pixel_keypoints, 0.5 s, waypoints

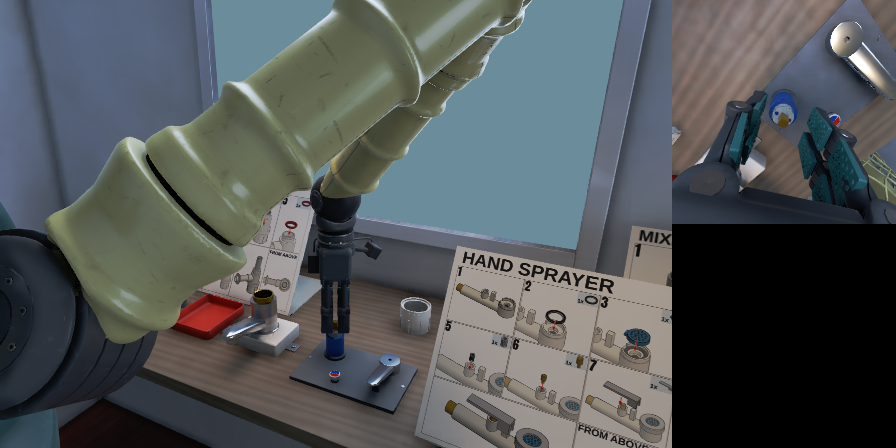R -1 172 893, 0 94 33, 1 33 -94, 46. Base. Camera 556, 1 -94 -34

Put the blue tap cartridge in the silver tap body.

R498561507497635507499662507 B500500500
